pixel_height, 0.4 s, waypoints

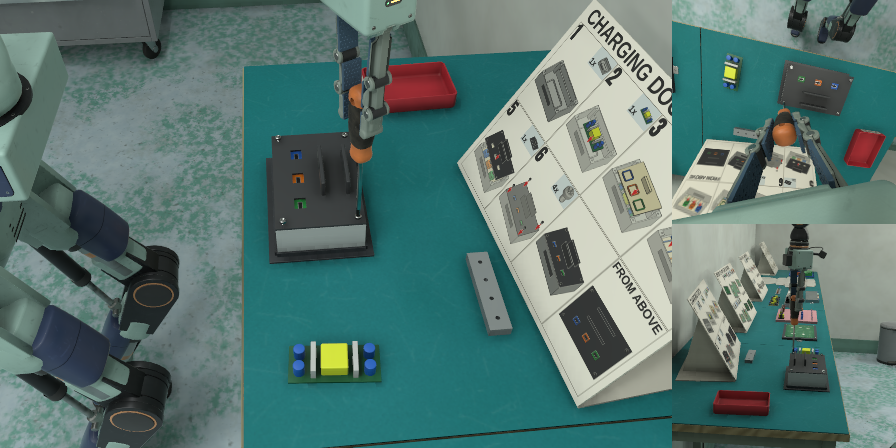R 28 451 589, 0 100 -1, -53 1 85, 31. Base. Camera 687, 0 74 68, 100 0 0

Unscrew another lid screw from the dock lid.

R360112232500450501470 B500500500
